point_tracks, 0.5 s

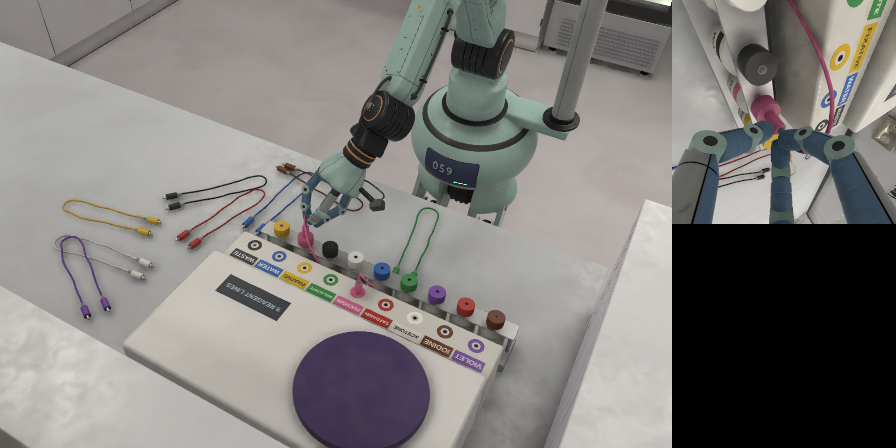R -50 -11 1265, -57 73 39, -73 -23 -64, 4, tips 0 -20 147, 4 1 142, -6 0 144. Base. Camera 1027, 1 -71 -70
0: (344.9, 170.5, 1.219)
1: (314.0, 218.6, 1.273)
2: (304.7, 215.7, 1.258)
3: (0.000, -0.020, 0.147)
4: (0.004, 0.001, 0.142)
5: (-0.006, 0.000, 0.144)
base: (0.000, 0.000, 0.000)

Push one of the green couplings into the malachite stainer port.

0: (354.0, 149.0, 1.201)
1: (326.8, 202.0, 1.256)
2: (309.3, 195.1, 1.229)
3: (0.000, -0.021, 0.147)
4: (0.018, 0.010, 0.147)
5: (-0.017, 0.010, 0.147)
